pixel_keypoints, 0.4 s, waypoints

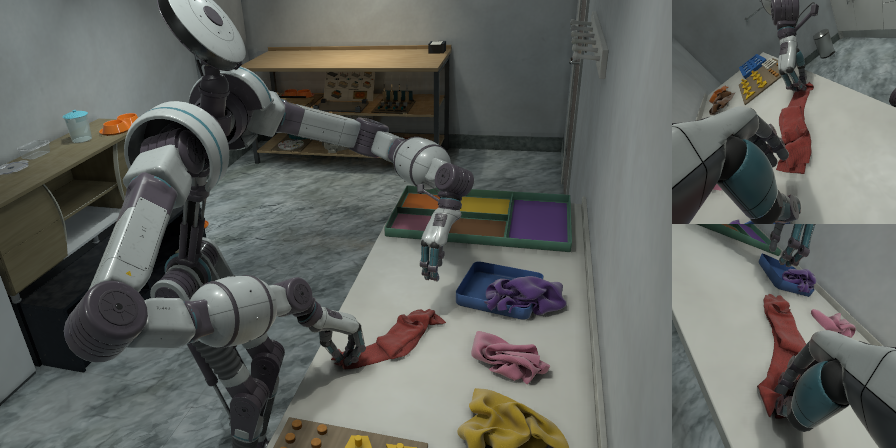R 16 338 1553, 8 89 45, 97 -17 17, 0, tips 22 53 150, 30 70 154, 6 67 152. L 277 122 1719, 8 89 45, 43 -44 79, 55, tips 21 -20 153, 30 -96 155, 6 -95 155. Base. Camera 1024, -7 -89 -45

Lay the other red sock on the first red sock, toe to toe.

R504631496503689496511687496t502522490i499481492m500494497 L597507500602553502593574498t500500500i500500500m500500500
